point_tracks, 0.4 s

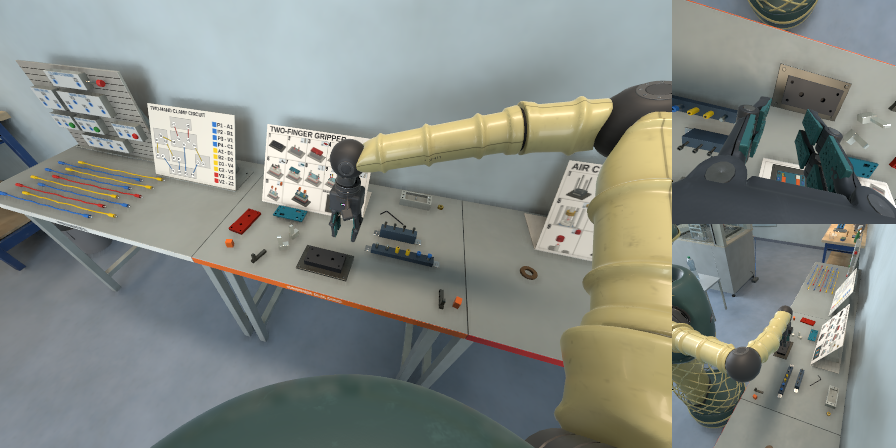R 28 16 756, -1 70 71, -95 -24 23, 44. Base. Head -6 45. Camera 705, 0 -70 -71
0: (346.3, 196.1, 0.671)
1: (355.5, 231.1, 0.749)
2: (334.3, 225.7, 0.763)
base: (0.000, 0.000, 0.000)
head: (-0.106, 0.790)

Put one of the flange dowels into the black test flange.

0: (374.7, 193.1, 0.734)
1: (378.5, 225.6, 0.812)
2: (362.6, 220.6, 0.827)
